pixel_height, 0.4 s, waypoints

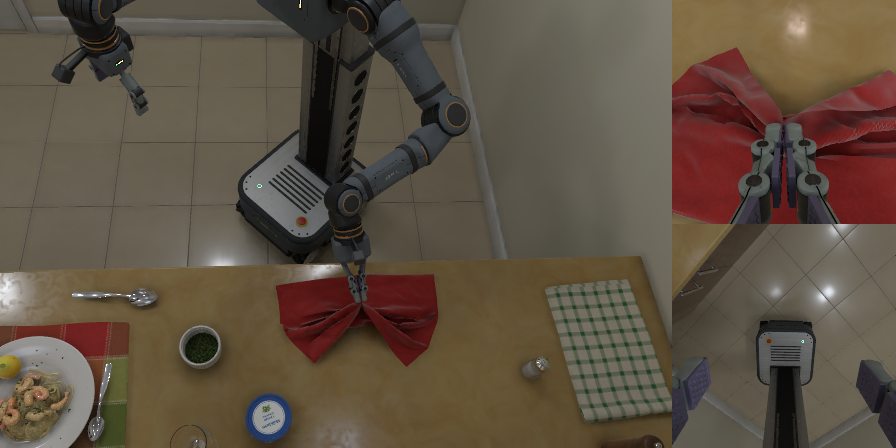R -342 890 719, 0 100 0, -75 0 66, 106. L 155 1205 440, 23 72 -66, -96 7 -26, 1. Camera 1295, 7 89 45, 100 -8 0

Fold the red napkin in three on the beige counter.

R121094406500500500501 L356279062494493500501
